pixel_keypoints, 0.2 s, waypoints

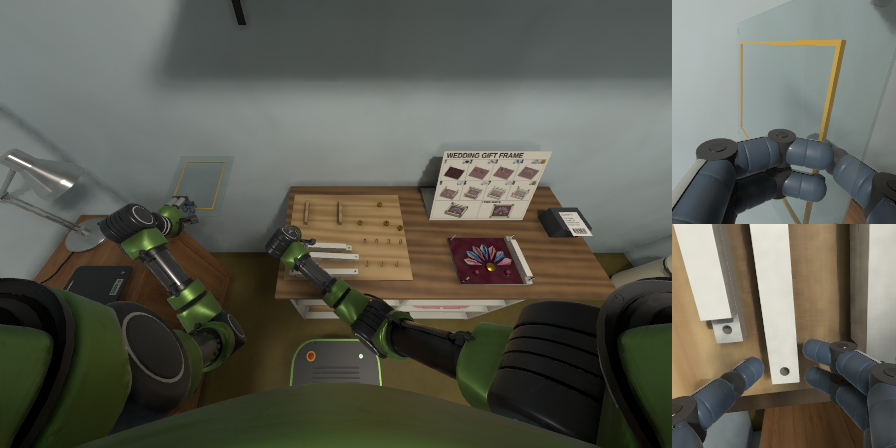R -154 114 881, 0 53 85, -5 85 -53, 29, tips 0 -24 146, 12 23 146, -12 23 147. L -485 -75 745, -1 -59 81, 0 81 59, 0, tips 0 24 145, 12 19 116, -12 19 116. Base. Head 0 57. Camera 1654, 0 -53 -85

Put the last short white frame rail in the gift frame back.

R456521506461536502460549509i500500500m500500500 L333496500357471503352459495t500475489i500505499m500505499 B500500500
